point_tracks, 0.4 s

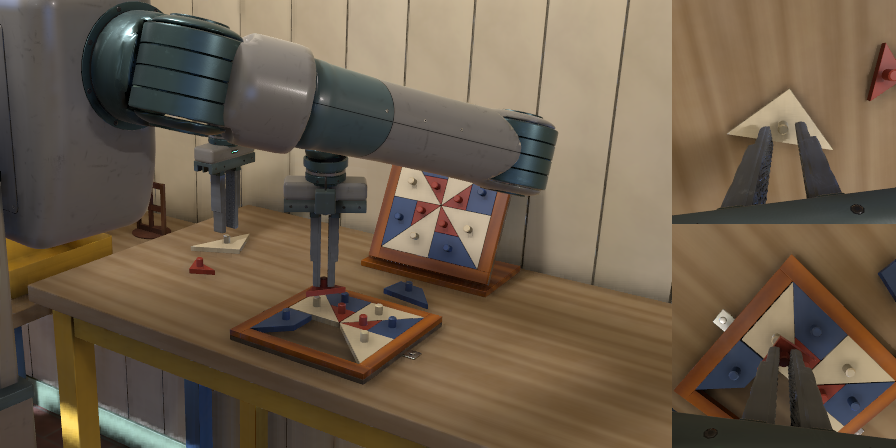R -20 87 1428, -2 95 33, 100 1 2, 12. L -218 0 1746, -3 95 31, -55 25 -79, 26. Base. Camera 1423, 3 -95 -31
0: (324.1, 206.2, 1.389)
1: (313.2, 276.3, 1.427)
2: (332.6, 276.6, 1.428)
10: (224.3, 164.4, 1.709)
11: (217.4, 225.9, 1.728)
12: (232.6, 220.1, 1.765)
base: (0.000, 0.000, 0.000)

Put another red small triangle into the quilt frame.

0: (315.8, 224.3, 1.345)
1: (308.5, 296.2, 1.384)
2: (321.0, 297.1, 1.382)
10: (224.4, 164.4, 1.709)
11: (217.5, 225.9, 1.728)
12: (232.7, 220.2, 1.765)
